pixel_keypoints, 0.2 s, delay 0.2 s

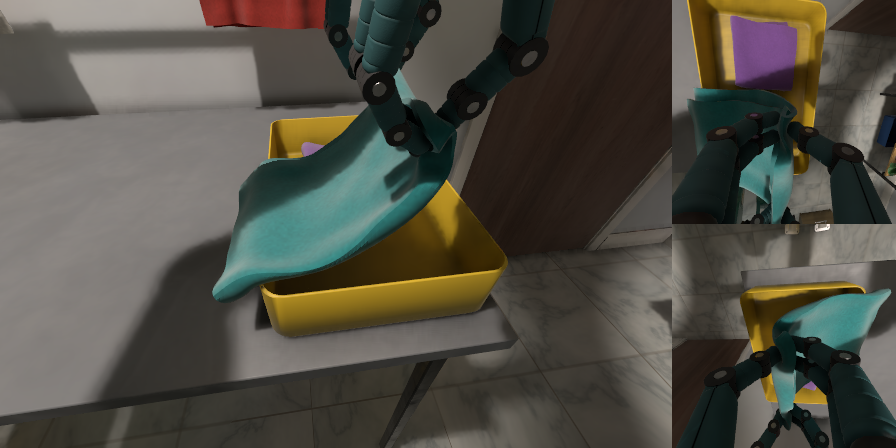R 62 -68 188, 6 59 80, -99 15 -4, 2, tips 0 -10 143, 12 10 145, -12 9 145. L 45 -160 286, 13 66 74, 98 -19 0, 6, tips 0 12 145, 12 -12 146, -12 -11 146. Base. Head -8 42. Camera 1041, 0 -74 -67

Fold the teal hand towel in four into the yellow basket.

R678118819628413643606419646t500509496i500493497m500494497 L571120652574317596558322596t500489495i500510496m500509496 E500500
